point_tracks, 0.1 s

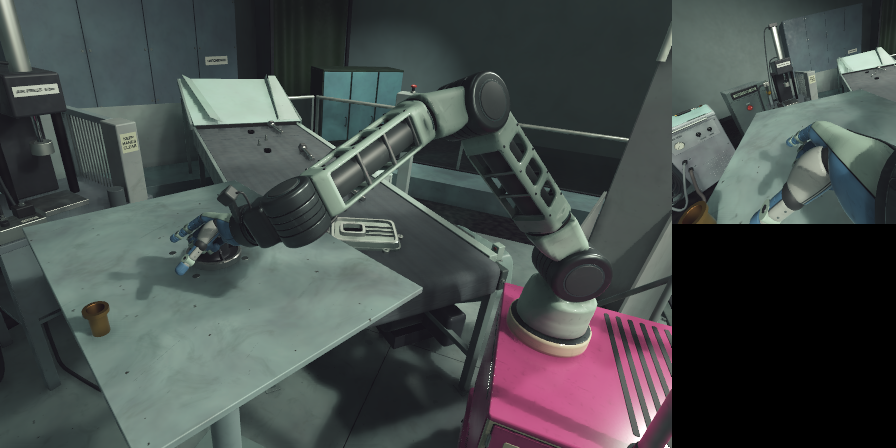R -252 45 645, -78 62 -6, -41 -43 80, 61, tips 12 -11 103, 13 89 104, 6 37 63, -8 34 55, -18 33 50. Camera 1304, 6 -89 -45
0: (236.9, 204.7, 0.651)
1: (179.8, 264.4, 0.612)
2: (175.2, 239.4, 0.677)
3: (0.012, -0.011, 0.103)
4: (0.013, 0.089, 0.104)
5: (0.006, 0.037, 0.063)
6: (-0.008, 0.034, 0.055)
7: (-0.018, 0.033, 0.050)

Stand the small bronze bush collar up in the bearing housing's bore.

0: (218.1, 216.3, 0.624)
1: (157.3, 279.9, 0.582)
2: (153.5, 252.4, 0.647)
4: (0.013, 0.089, 0.103)
5: (0.006, 0.037, 0.062)
7: (-0.018, 0.033, 0.049)
